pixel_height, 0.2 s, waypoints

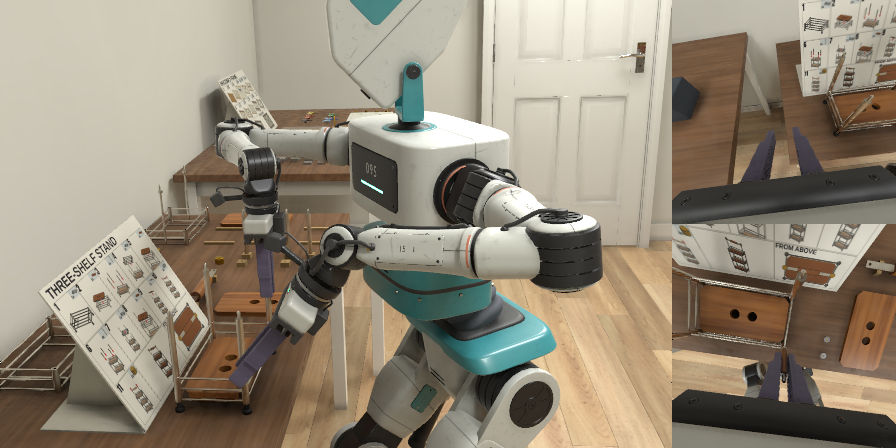R -162 585 1396, 0 100 0, 10 0 99, 11. L -163 556 1012, -64 77 7, 10 0 99, 32. Base. Camera 729, -1 31 95, 100 4 0

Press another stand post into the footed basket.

R267290139500500500489 L242369173 B500500500
